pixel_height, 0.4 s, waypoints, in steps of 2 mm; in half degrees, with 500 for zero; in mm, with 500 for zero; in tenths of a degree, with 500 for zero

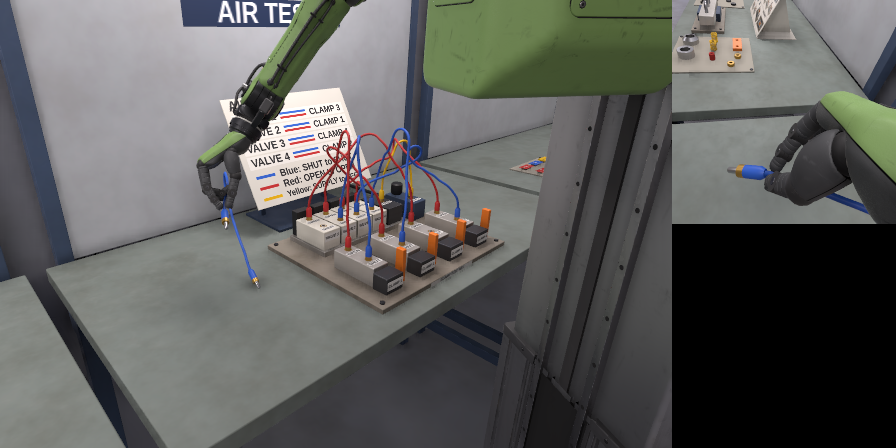R -215 307 823, 15 91 -39, -97 5 -25, 0, tips 20 38 124, 22 56 125, 6 34 92, -11 40 109. Base. Camera 1361, 0 39 92, 100 0 0

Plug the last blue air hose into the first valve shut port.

R226210516514509502501t501507498i499493497m500500500r500500500 B500500501
